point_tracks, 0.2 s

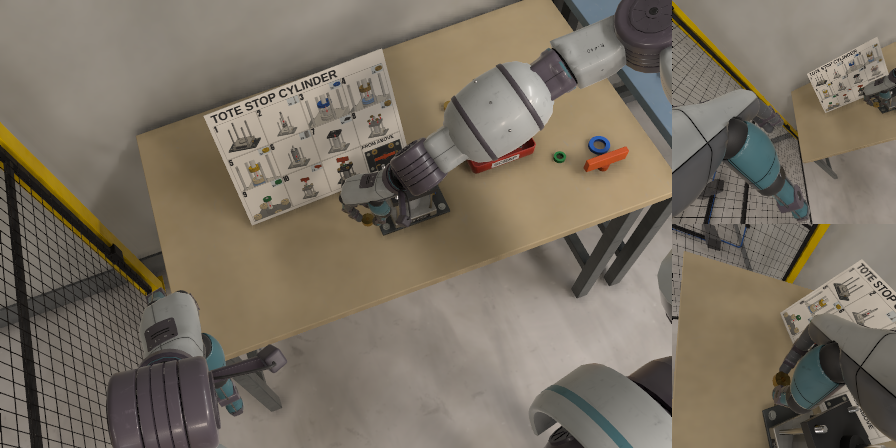R 68 -15 1387, 13 45 88, -93 -24 27, 10, tips 21 36 153, 24 77 155, 9 56 79. L -161 163 792, 12 45 89, 52 73 -44, 119, tips 21 14 152, 30 -130 154, 6 -130 154. Base. Camera 1350, -12 -45 -89
0: (360.6, 188.6, 1.282)
1: (372.5, 217.8, 1.383)
2: (359.6, 214.5, 1.391)
3: (0.021, 0.036, 0.153)
4: (0.024, 0.077, 0.155)
5: (0.009, 0.056, 0.079)
10: (172.7, 323.9, 0.685)
11: (231.2, 401.0, 0.761)
12: (183.2, 309.3, 0.822)
13: (0.021, 0.014, 0.152)
14: (0.030, -0.130, 0.154)
15: (0.006, -0.130, 0.154)
base: (0.000, 0.000, 0.000)

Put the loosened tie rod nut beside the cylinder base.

0: (355.4, 202.5, 1.315)
1: (364.6, 229.5, 1.418)
2: (356.3, 226.9, 1.423)
3: (0.022, 0.047, 0.150)
4: (0.025, 0.065, 0.152)
10: (173.2, 323.7, 0.685)
11: (231.8, 400.7, 0.761)
12: (183.6, 308.9, 0.822)
